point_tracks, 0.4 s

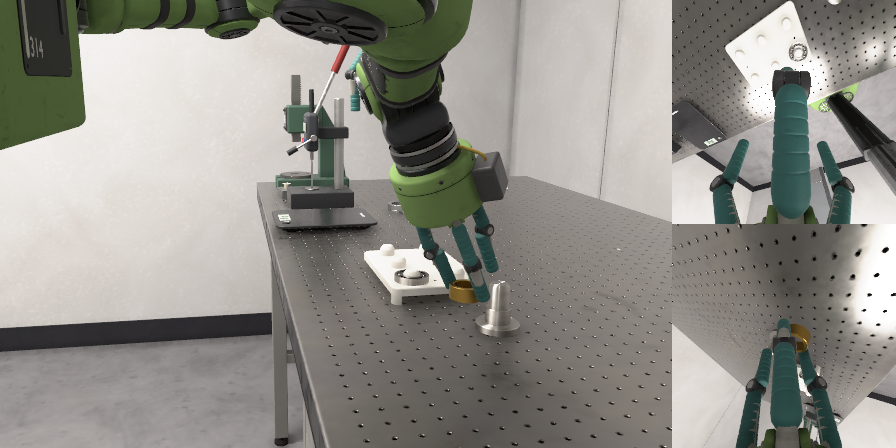R 145 55 648, 39 81 45, -75 56 -36, 40. L 72 -167 900, 0 97 23, 17 22 -96, 102. Camera 310, 0 -97 -23
0: (436.3, 180.2, 0.595)
1: (490.7, 258.4, 0.659)
2: (452.8, 292.1, 0.637)
10: (385.8, 24.1, 0.872)
11: (394.9, 111.6, 0.841)
12: (374.5, 107.8, 0.958)

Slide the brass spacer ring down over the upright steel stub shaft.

0: (473.6, 164.9, 0.691)
1: (512.5, 235.9, 0.757)
2: (488.1, 259.7, 0.737)
10: (385.8, 24.2, 0.873)
11: (394.8, 111.7, 0.841)
12: (374.5, 107.9, 0.958)
